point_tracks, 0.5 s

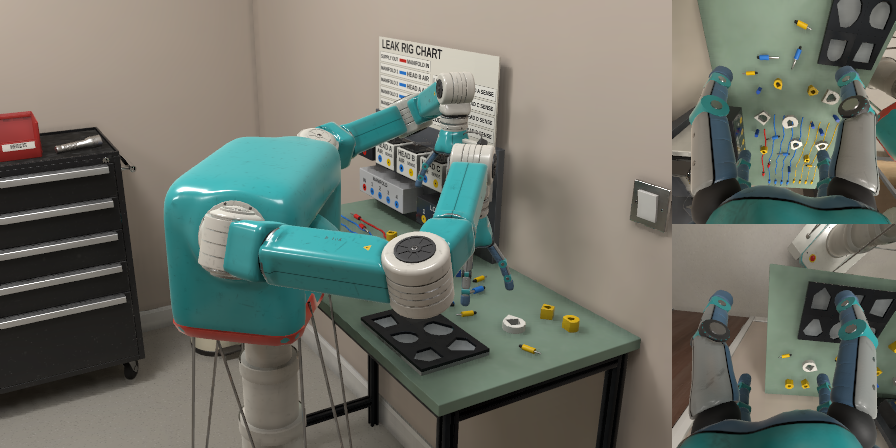R 231 101 1284, 2 94 35, 21 -34 92, 126, tips 0 -73 123, 72 0 123, 0 72 123, -72 0 123. L 258 -89 1624, 2 94 35, -21 34 -92, 126, tips 0 73 123, 73 0 123, 0 -73 123, -73 0 123. Base. Camera 752, -2 -94 -35
0: (469.1, 216.4, 1.242)
1: (464.3, 298.5, 1.217)
2: (467.6, 263.9, 1.351)
3: (0.000, -0.073, 0.123)
4: (0.072, 0.000, 0.123)
5: (0.000, 0.072, 0.123)
6: (-0.072, 0.000, 0.123)
10: (452.7, 130.3, 1.582)
11: (448.6, 193.1, 1.557)
12: (452.5, 173.8, 1.691)
13: (0.000, 0.073, 0.123)
14: (0.073, 0.000, 0.123)
15: (0.000, -0.073, 0.123)
16: (-0.073, 0.000, 0.123)
base: (0.000, 0.000, 0.000)

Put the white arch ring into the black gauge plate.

0: (470.1, 216.8, 1.242)
1: (465.3, 298.9, 1.217)
2: (468.6, 264.4, 1.351)
10: (453.1, 130.8, 1.582)
11: (449.0, 193.6, 1.557)
12: (453.0, 174.3, 1.691)
base: (-0.005, -0.009, 0.194)
